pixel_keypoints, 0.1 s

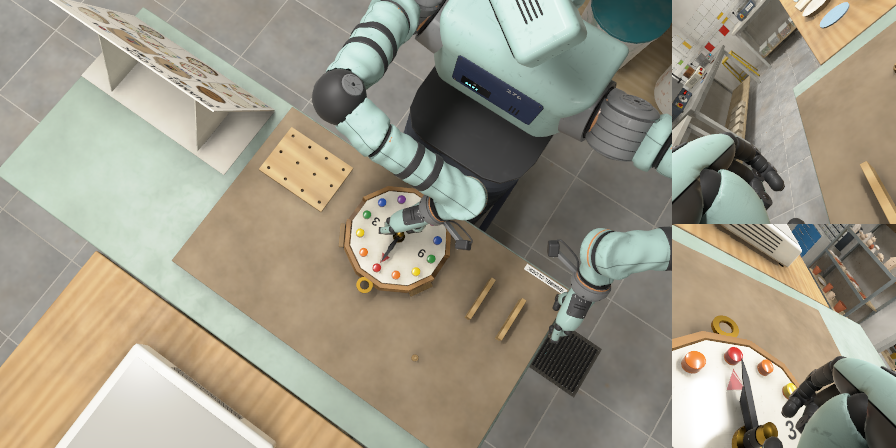R 132 16 1241, -1 24 97, -100 8 -3, 11, tips 15 22 91, 14 56 92, 5 36 62. L 412 179 1143, -1 25 97, 27 -93 24, 16, tips 14 -20 91, 14 -59 91, 5 -37 62. Base. Camera 1289, 1 -24 -97

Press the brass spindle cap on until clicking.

R570488500569509500557511500t500505500i501495500m500501500 L740629500716624501713655499t500501500i499500500m500500500 B500500500
